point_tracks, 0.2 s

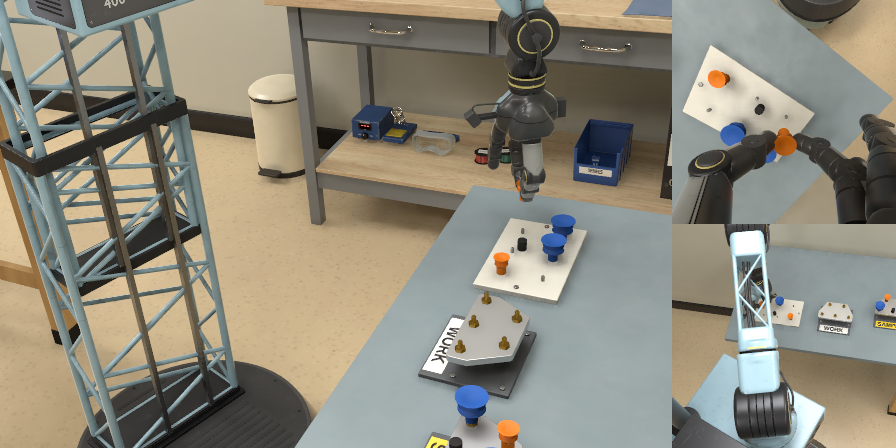R 324 -69 1495, 9 85 52, -8 -51 85, 16, tips 0 -20 175, 30 98 175, 0 19 177, -30 98 175. Camera 1709, -8 -85 -52
0: (524.9, 118.9, 1.433)
1: (526.1, 187.6, 1.480)
2: (520.5, 177.7, 1.510)
3: (0.000, -0.020, 0.175)
4: (0.030, 0.098, 0.175)
5: (0.000, 0.019, 0.177)
6: (-0.030, 0.098, 0.175)

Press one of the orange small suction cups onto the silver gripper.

0: (524.6, 116.8, 1.401)
1: (524.4, 184.9, 1.454)
2: (521.1, 179.0, 1.472)
3: (0.000, 0.000, 0.167)
4: (0.030, 0.098, 0.176)
5: (0.000, -0.010, 0.163)
6: (-0.030, 0.098, 0.176)
